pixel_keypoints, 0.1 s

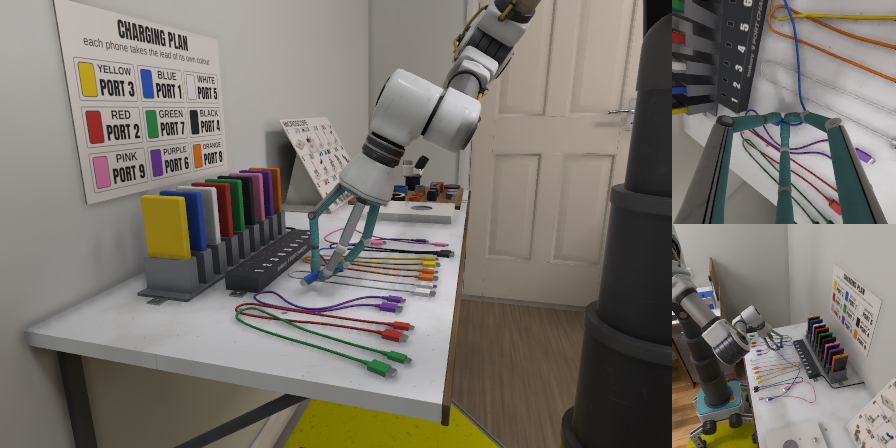R -21 78 709, -42 86 31, 78 51 -36, 4, tips 0 -11 199, 6 3 200, -5 5 199. Base. Camera 286, -2 -97 -25

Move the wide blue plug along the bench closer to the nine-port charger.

R527484500483568497492579504t500503499i499499499m503497499 B500500500
